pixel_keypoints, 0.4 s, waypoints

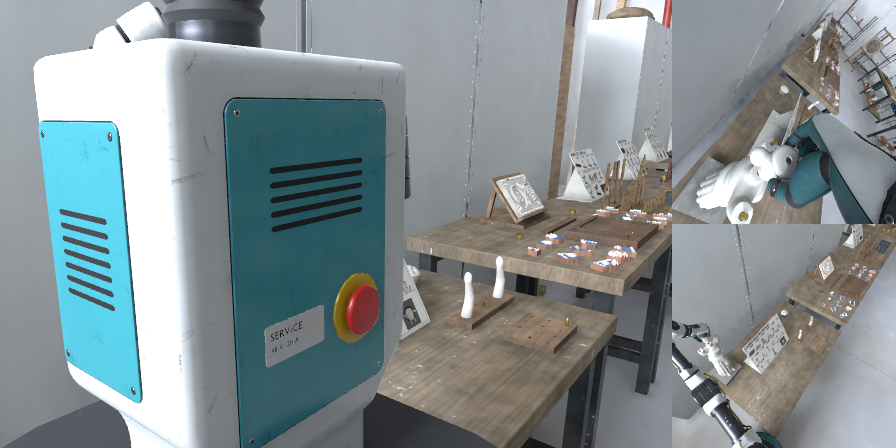R -277 -167 1076, -1 97 22, 61 -17 77, 23, tips 14 20 124, 15 70 125, 7 45 62, -10 43 56, -22 41 51. Base. Camera 585, 1 -97 -22

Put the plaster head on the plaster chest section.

R357282501354376507365375496t501517496i502483496m500499501r500500500l500500500 B500500500
